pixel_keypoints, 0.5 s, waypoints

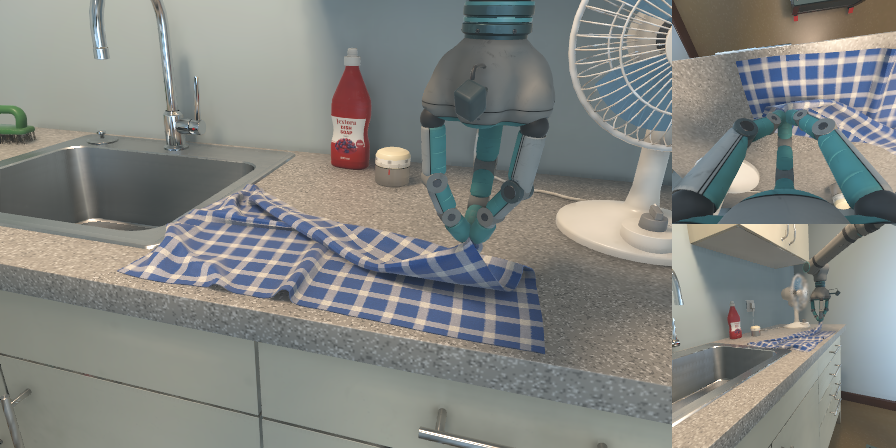R 142 -1 531, 0 92 40, -59 -32 74, 0, tips 0 -7 181, 8 7 182, -7 5 180. Camera 1202, 1 -92 -39

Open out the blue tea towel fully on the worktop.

R665226559669398570648391574t500517490i479486485m518488487
